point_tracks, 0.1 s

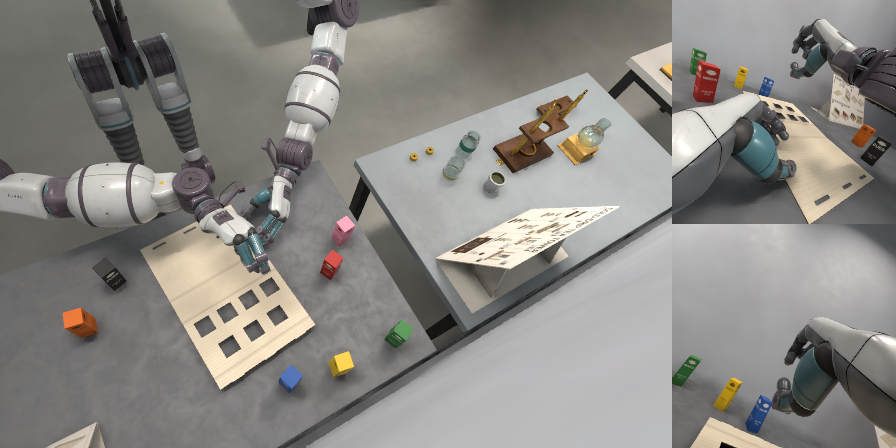R -159 108 898, 44 88 19, 43 -2 -90, 15, tips 24 32 132, 26 80 134, 9 55 82. L -240 13 1122, -77 63 10, -49 -69 54, 40, tips 22 -29 153, 30 -89 155, 5 -89 155. Base. Camera 1049, 15 -46 -88
0: (233.9, 224.2, 0.875)
1: (258.8, 272.7, 0.914)
2: (263.1, 274.2, 0.882)
3: (0.024, 0.032, 0.132)
4: (0.026, 0.080, 0.134)
5: (0.009, 0.055, 0.082)
10: (279.5, 199.7, 1.111)
11: (241.4, 220.2, 1.138)
12: (249.7, 235.7, 1.106)
13: (0.022, -0.029, 0.153)
14: (0.030, -0.089, 0.155)
15: (0.005, -0.089, 0.155)
base: (0.000, 0.000, 0.000)

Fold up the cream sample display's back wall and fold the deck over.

0: (234.2, 224.6, 0.877)
1: (259.4, 273.1, 0.912)
2: (263.2, 274.4, 0.884)
3: (0.024, 0.035, 0.133)
4: (0.026, 0.077, 0.135)
5: (0.009, 0.054, 0.093)
10: (279.6, 200.9, 1.117)
11: (241.5, 220.9, 1.148)
12: (250.8, 238.0, 1.112)
13: (0.005, -0.021, 0.152)
